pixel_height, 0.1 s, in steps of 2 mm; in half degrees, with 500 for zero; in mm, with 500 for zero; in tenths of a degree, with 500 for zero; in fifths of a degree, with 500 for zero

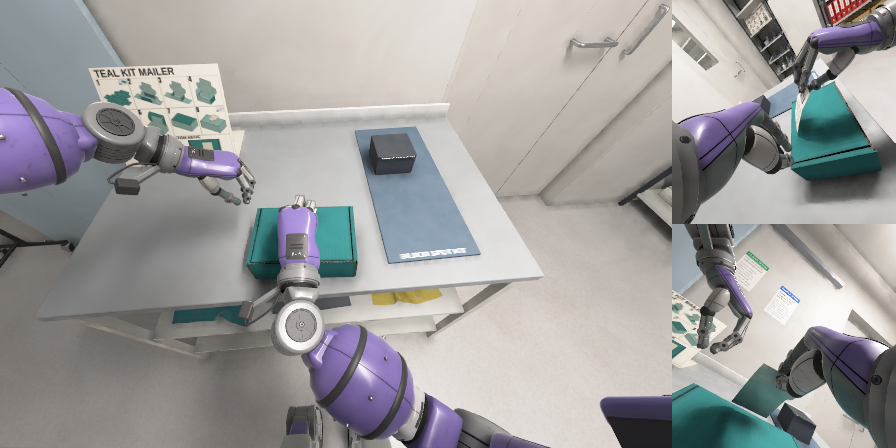R -77 379 299, -3 53 85, -1 -85 53, 0, tips 15 40 123, 20 50 125, 4 52 125, -12 47 121. L -206 396 350, 13 99 5, -93 14 -33, 4, tips 15 -38 124, 21 -56 125, 4 -56 125, -12 -57 121. Base. Head 0 54. Camera 1373, 0 81 58, 100 0 0

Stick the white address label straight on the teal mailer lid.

R297211496t502510497i500492497m499497499r500500500 L240198489500500500499t500500500m500500501 B500500500 E501500
